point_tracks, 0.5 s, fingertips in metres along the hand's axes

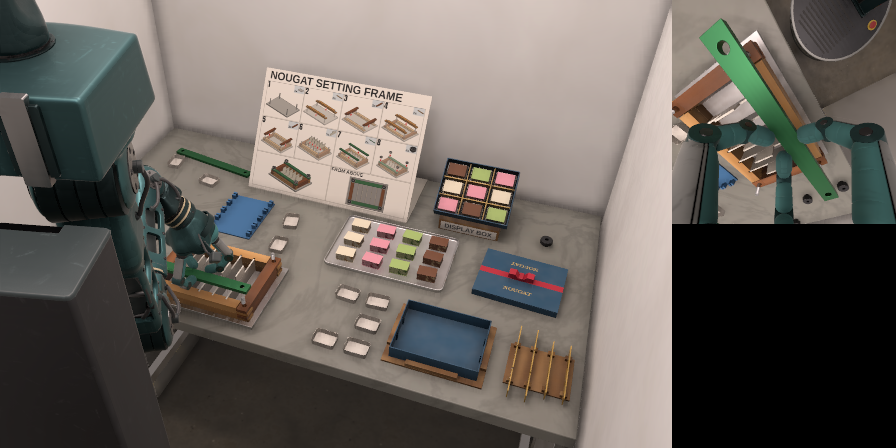R -273 101 1339, 0 74 67, -99 9 -11, 26, tips 0 -20 134, 21 12 136, -17 10 135. Base. Camera 1012, 0 -78 -63
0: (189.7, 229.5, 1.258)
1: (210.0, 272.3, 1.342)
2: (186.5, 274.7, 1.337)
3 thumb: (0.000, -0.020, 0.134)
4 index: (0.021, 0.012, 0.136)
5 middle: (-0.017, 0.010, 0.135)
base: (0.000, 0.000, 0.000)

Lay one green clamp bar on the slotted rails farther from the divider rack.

0: (189.9, 236.8, 1.275)
1: (205.9, 279.1, 1.357)
2: (190.2, 280.7, 1.354)
3 thumb: (0.000, -0.018, 0.133)
4 index: (0.012, 0.007, 0.132)
5 middle: (-0.012, 0.007, 0.132)
